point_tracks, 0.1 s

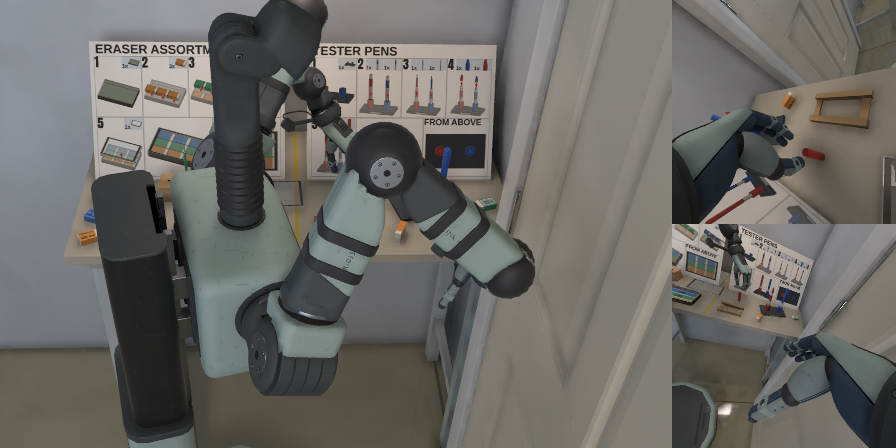R 186 94 1314, -43 59 69, 39 -56 73, 81, tips 13 -10 103, 18 89 104, 3 89 105, -11 90 102. L 15 -112 1759, -4 75 66, -86 -37 37, 26, tips 13 -20 104, 20 -58 105, 5 -59 105, -8 -34 56. Base. Camera 1158, 4 -75 -66
0: (494.4, 239.0, 1.232)
1: (442.5, 302.2, 1.277)
2: (460.7, 263.3, 1.350)
3: (0.013, -0.010, 0.103)
4: (0.018, 0.089, 0.104)
5: (0.003, 0.089, 0.105)
6: (-0.011, 0.090, 0.102)
10: (344.6, 123.8, 1.680)
11: (332.7, 166.8, 1.767)
12: (351.1, 174.2, 1.751)
13: (0.013, -0.020, 0.104)
14: (0.020, -0.058, 0.105)
15: (0.005, -0.059, 0.105)
16: (-0.008, -0.034, 0.056)
base: (0.000, 0.000, 0.000)

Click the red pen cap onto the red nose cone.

0: (494.4, 239.1, 1.232)
1: (442.5, 302.2, 1.277)
2: (460.8, 263.3, 1.350)
10: (344.7, 126.7, 1.684)
11: (332.9, 169.5, 1.772)
12: (351.3, 176.9, 1.755)
16: (-0.009, -0.034, 0.056)
